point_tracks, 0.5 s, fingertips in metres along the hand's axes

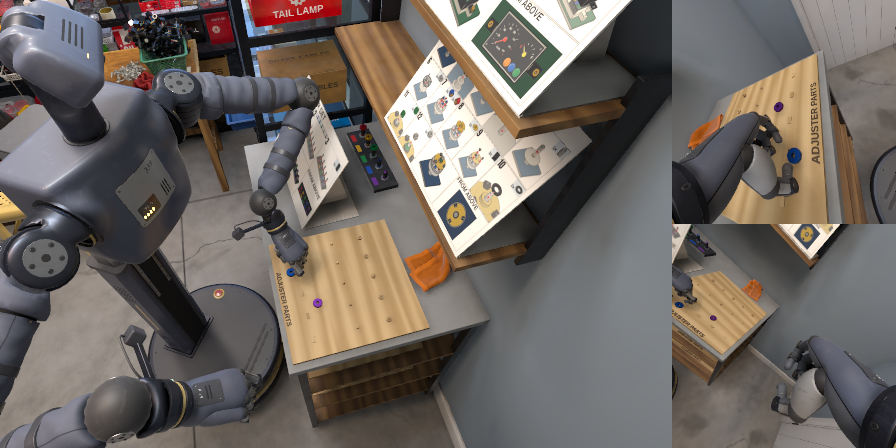R -172 294 690, 1 58 81, 93 -31 22, 11, tips 17 28 107, 17 66 108, 6 43 74, -10 40 66, -21 39 60. L -131 127 1197, 0 58 81, -69 -59 43, 21, tips 17 -22 107, 17 -72 108, 6 -43 74, -10 -40 66, -22 -39 60. Base. Camera 1082, -1 -58 -81
0: (215.1, 378.7, 0.592)
1: (223.3, 402.0, 0.686)
2: (241.6, 394.5, 0.693)
3 thumb: (0.017, 0.028, 0.107)
4 index: (0.017, 0.066, 0.108)
5 middle: (0.006, 0.043, 0.074)
6 ring: (-0.010, 0.040, 0.066)
7 little: (-0.021, 0.039, 0.060)
10: (285.7, 244.3, 1.100)
11: (285.4, 262.2, 1.206)
12: (294.3, 271.1, 1.189)
13 thumb: (0.017, -0.022, 0.107)
14 index: (0.017, -0.072, 0.108)
15 middle: (0.006, -0.043, 0.074)
16 ring: (-0.010, -0.040, 0.066)
17 little: (-0.022, -0.039, 0.060)
base: (0.000, 0.000, 0.000)

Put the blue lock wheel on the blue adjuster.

0: (215.2, 379.1, 0.592)
1: (223.3, 402.3, 0.686)
2: (241.7, 394.7, 0.693)
5 middle: (0.006, 0.043, 0.073)
7 little: (-0.021, 0.039, 0.059)
10: (285.8, 244.9, 1.100)
11: (285.5, 262.6, 1.207)
12: (294.5, 271.6, 1.189)
13 thumb: (0.016, -0.022, 0.106)
17 little: (-0.021, -0.039, 0.059)
